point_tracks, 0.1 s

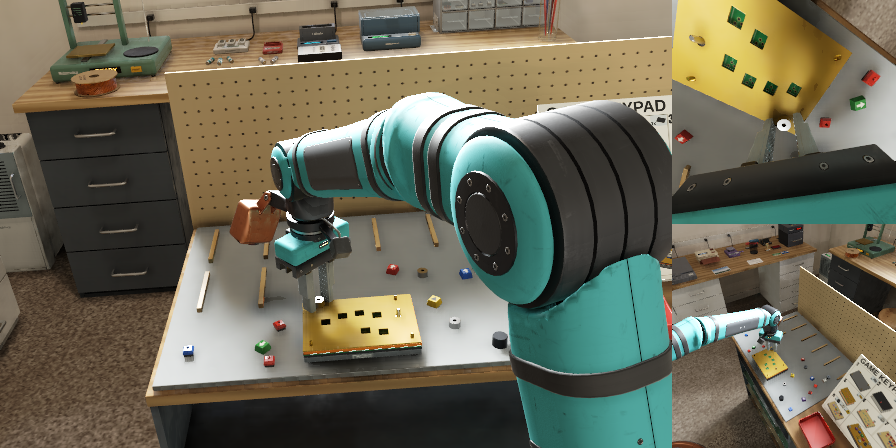R -28 115 1083, 6 87 49, -72 38 -58, 26. Base. Camera 1412, -6 -87 -49
0: (310.9, 230.2, 1.025)
1: (327.8, 290.8, 1.097)
2: (305.9, 303.8, 1.070)
base: (0.000, 0.000, 0.000)

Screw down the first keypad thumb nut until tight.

0: (310.9, 230.5, 1.025)
1: (320.3, 289.1, 1.103)
2: (313.6, 306.4, 1.063)
